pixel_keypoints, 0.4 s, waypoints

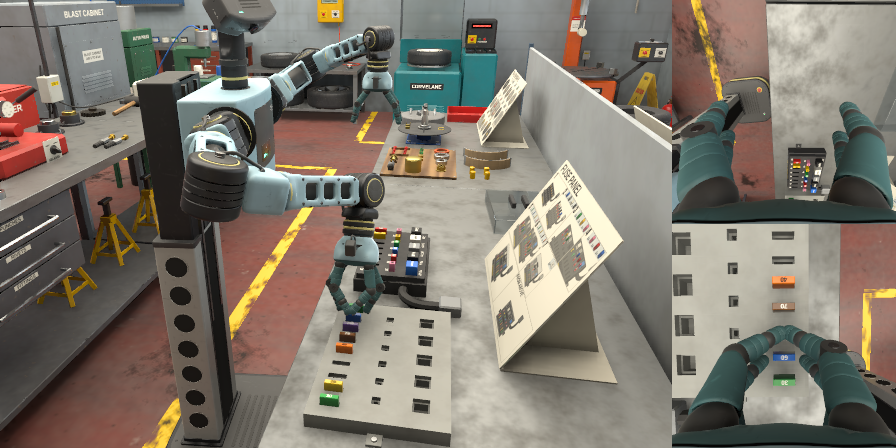R 31 156 1004, -8 100 -1, -98 -7 18, 0, tips 19 -4 130, 19 5 131, -19 26 131, -19 -26 131. L 119 -312 1559, 1 91 41, 98 7 -18, 112, tips 19 66 131, 19 -66 131, -19 -66 131, -19 66 131. Base. Camera 1473, -1 -92 -40

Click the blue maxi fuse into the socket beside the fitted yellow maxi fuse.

R520537505521631504510629504t500525484i500460465m500501500r500499500 L540278500 B500500500
